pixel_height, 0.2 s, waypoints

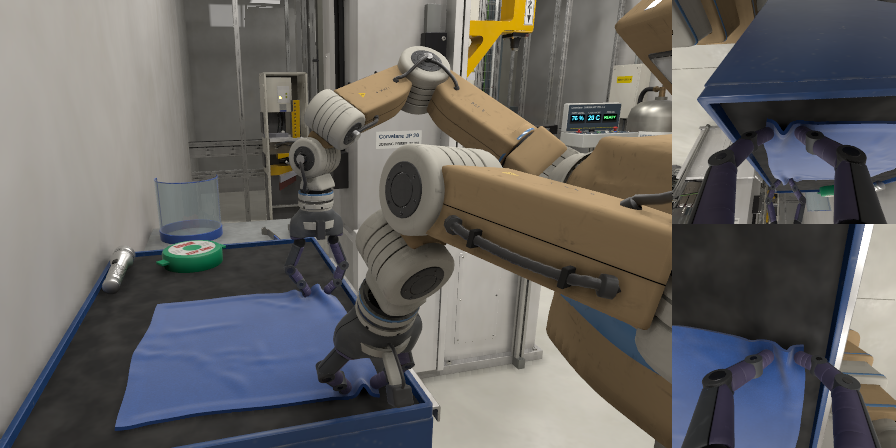R -37 338 788, -1 100 0, 97 1 25, 23, tips 0 -20 145, 0 19 146. L 27 339 502, -13 86 49, -97 0 -24, 23, tips 0 20 145, 0 -19 146. Camera 355, 0 27 96, 100 1 0

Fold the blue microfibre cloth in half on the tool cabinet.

R317289013500500500488t500508498i500489497 L361384013500500500489t500493498i500510497
